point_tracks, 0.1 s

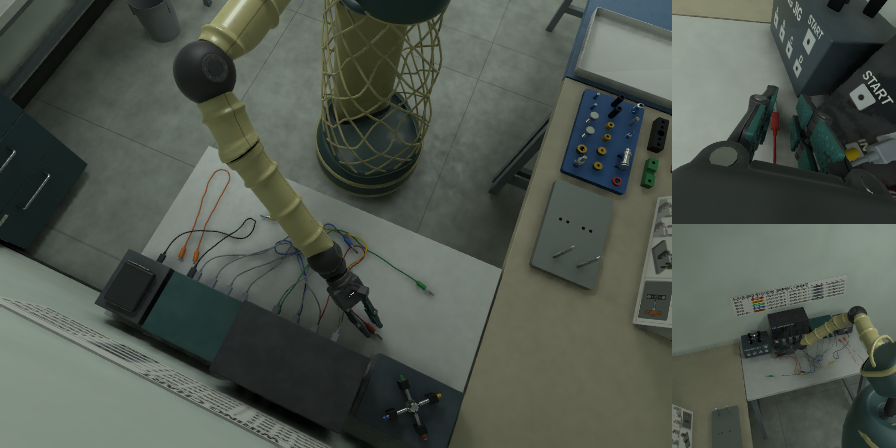R 86 263 1089, 49 80 34, -79 58 -21, 27. Base. Camera 1175, 2 -32 -95
0: (345.5, 289.0, 1.048)
1: (374.3, 317.3, 1.094)
2: (360.5, 328.5, 1.084)
base: (0.000, 0.000, 0.000)

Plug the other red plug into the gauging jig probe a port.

0: (345.6, 289.8, 1.057)
1: (374.4, 317.6, 1.103)
2: (360.8, 328.8, 1.093)
